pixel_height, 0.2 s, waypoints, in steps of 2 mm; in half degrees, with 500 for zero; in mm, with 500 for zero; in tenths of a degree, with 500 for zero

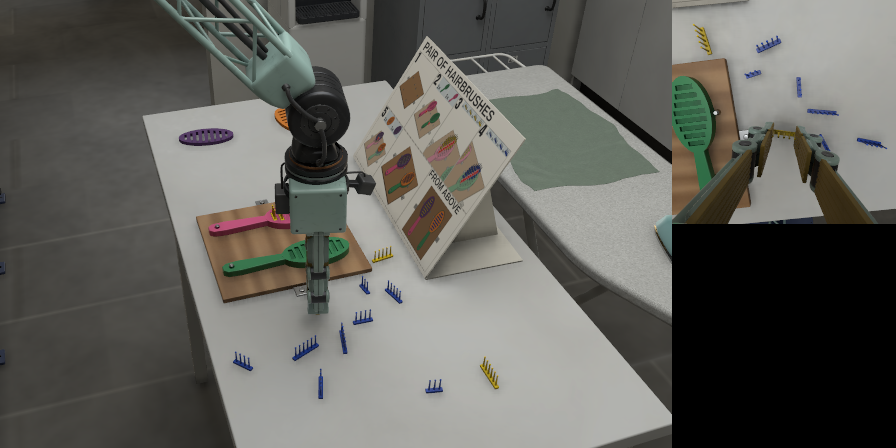R -20 841 936, 0 100 1, 7 1 -100, 33. Base. Camera 1779, 1 60 80, 100 -1 0

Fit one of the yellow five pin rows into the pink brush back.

R312265484500500501467 B500501500
